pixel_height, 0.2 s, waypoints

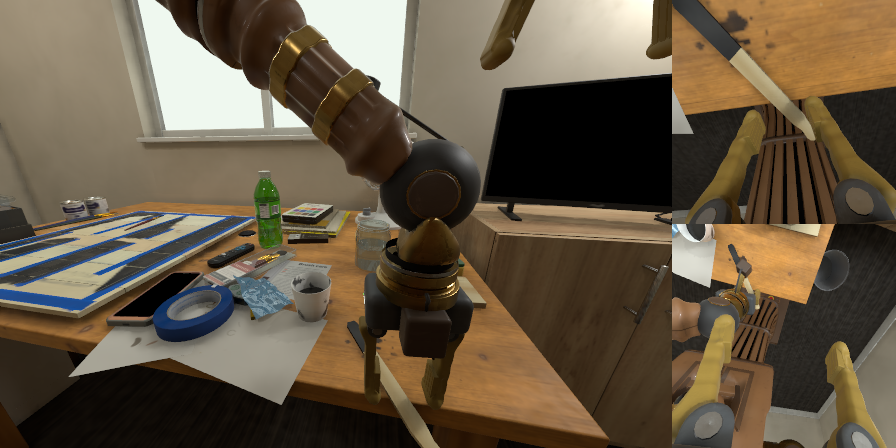R 185 -78 201, 0 100 0, 98 0 -19, 100. L 70 236 176, 0 100 0, 100 0 -8, 46. Camera 269, 0 30 95, 100 0 0

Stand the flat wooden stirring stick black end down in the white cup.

R583041347500500500500 L413396033500477500492
